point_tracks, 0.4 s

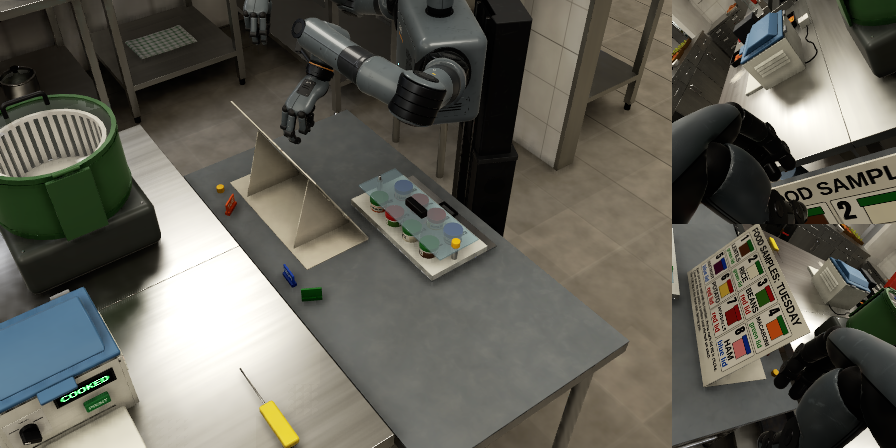R -203 -532 2060, 3 73 68, -19 68 -71, 42, tips 17 18 123, 26 76 125, 6 76 124, -13 40 66. L -84 -217 1718, 3 73 68, 61 -56 57, 30, tips 16 -23 124, 26 -70 125, 6 -70 125, -13 -40 66. Base. Camera 1349, -3 -73 -68
0: (258.5, -6.2, 1.978)
1: (265.6, 28.7, 2.082)
2: (260.0, 39.5, 2.038)
3: (0.017, 0.018, 0.123)
4: (0.026, 0.076, 0.125)
5: (0.006, 0.076, 0.124)
6: (-0.013, 0.040, 0.066)
10: (296.0, 86.7, 1.636)
11: (305.8, 125.4, 1.733)
12: (292.4, 135.6, 1.704)
13: (0.016, -0.023, 0.124)
14: (0.026, -0.070, 0.125)
15: (0.006, -0.070, 0.125)
16: (-0.013, -0.040, 0.066)
base: (0.000, 0.000, 0.000)

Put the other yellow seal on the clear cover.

0: (258.9, -6.4, 1.977)
1: (266.0, 28.5, 2.082)
2: (260.3, 39.4, 2.037)
3: (0.017, 0.017, 0.123)
6: (-0.013, 0.040, 0.067)
10: (296.3, 86.6, 1.636)
11: (306.1, 125.3, 1.732)
12: (292.7, 135.5, 1.704)
13: (0.017, -0.023, 0.124)
14: (0.025, -0.070, 0.125)
16: (-0.013, -0.040, 0.067)
base: (0.036, 0.003, 0.168)
